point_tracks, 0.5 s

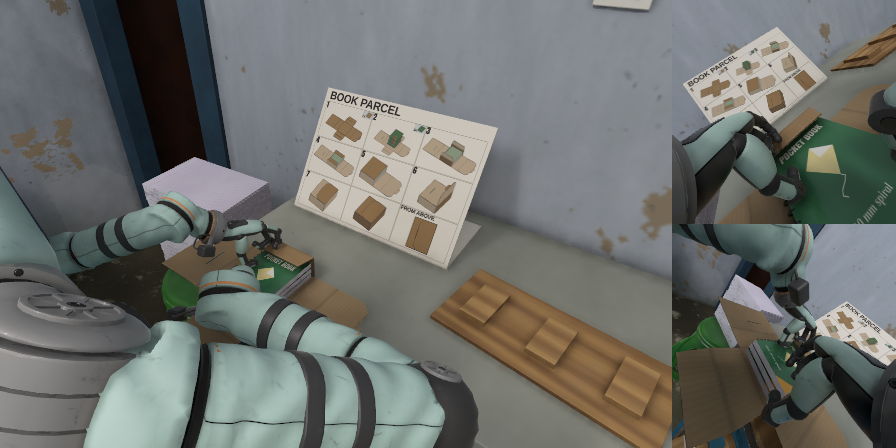R -164 136 767, -10 63 77, 5 -77 64, 24, tips 14 14 91, 13 65 91, 6 36 63. L -139 68 886, 38 77 52, -71 60 -36, 25, tips 13 -14 90, 13 -65 91, 5 -37 62. Base. Camera 1433, 0 -82 -58
0: (235.4, 262.1, 0.675)
1: (238.4, 312.4, 0.753)
2: (243.1, 290.0, 0.781)
3: (0.014, 0.014, 0.091)
4: (0.013, 0.065, 0.091)
5: (0.006, 0.036, 0.063)
10: (236.4, 210.2, 0.824)
11: (257.4, 263.8, 0.878)
12: (274.6, 249.8, 0.894)
13: (0.013, -0.014, 0.090)
14: (0.013, -0.065, 0.091)
15: (0.005, -0.037, 0.062)
base: (0.000, 0.000, 0.000)

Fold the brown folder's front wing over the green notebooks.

0: (224.2, 288.4, 0.656)
1: (230.4, 334.0, 0.739)
2: (226.6, 310.2, 0.763)
10: (237.4, 213.0, 0.829)
11: (258.1, 266.1, 0.884)
12: (275.8, 251.5, 0.900)
13: (0.010, -0.012, 0.091)
14: (0.012, -0.065, 0.091)
15: (0.005, -0.036, 0.062)
